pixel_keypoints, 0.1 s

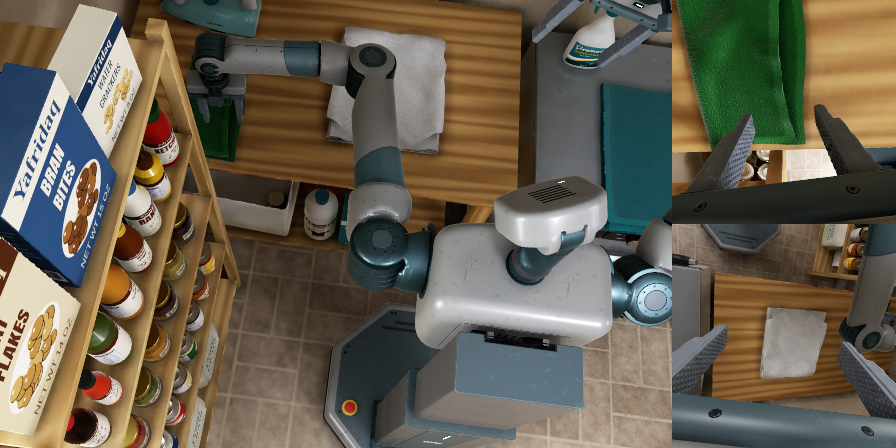R 412 -310 1164, -36 31 88, -93 -24 -29, 128. L -278 -264 1649, -6 36 93, 100 3 5, 70. Camera 2403, 5 -36 -93

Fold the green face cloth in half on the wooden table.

R784172500 L381296504412333506360340501
